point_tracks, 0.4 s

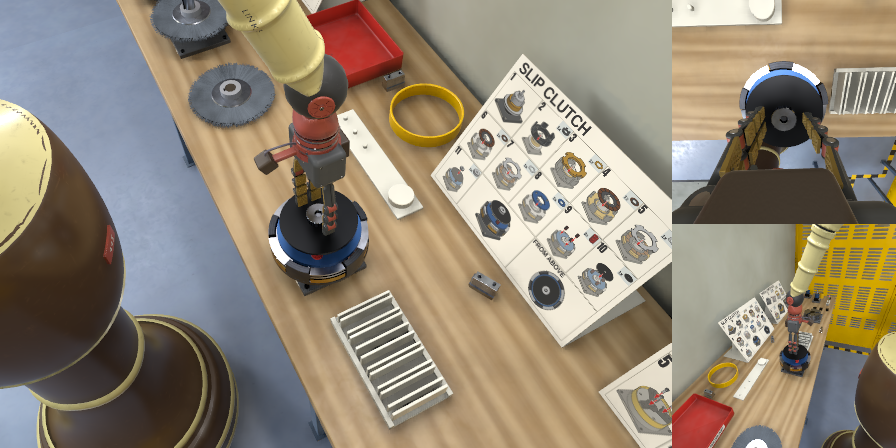R -30 -25 971, -2 55 84, 47 74 -48, 61. Base. Camera 962, 0 -54 -84
0: (316.3, 162.9, 0.870)
1: (306.2, 190.9, 0.990)
2: (328.5, 226.3, 0.951)
base: (0.000, 0.000, 0.000)

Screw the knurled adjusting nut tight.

0: (311.9, 155.8, 0.845)
1: (302.3, 182.7, 0.967)
2: (330.8, 220.6, 0.927)
